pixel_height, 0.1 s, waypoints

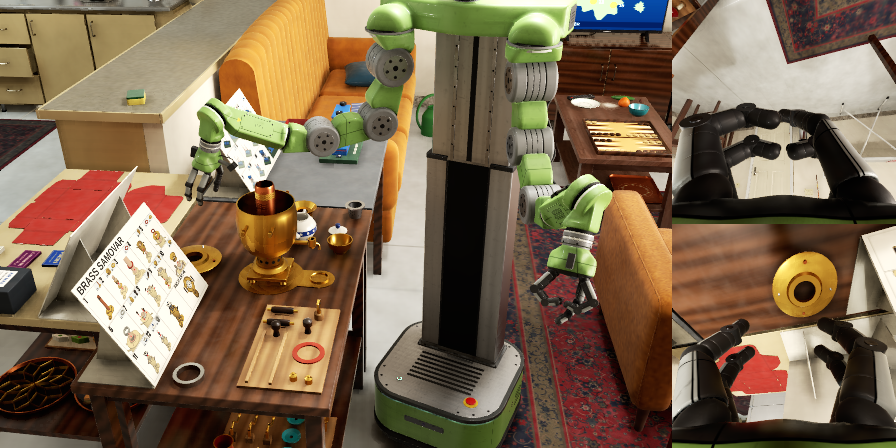R -405 895 1803, -25 96 9, -33 0 -94, 75, tips 19 -46 147, 18 45 147, -18 45 147, -18 -45 147. L 439 861 1130, -24 85 -47, 89 0 -45, 0, tips 0 0 147, 18 -11 108, -18 -11 109, -18 11 109. Base. Camera 1111, -1 49 87, 100 2 0

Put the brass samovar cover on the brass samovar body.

R203195201500499500501t500500500i500500500m500500500r500500500 L558323235499501499500t500500499i500500500m500500500r500500500 B500500500
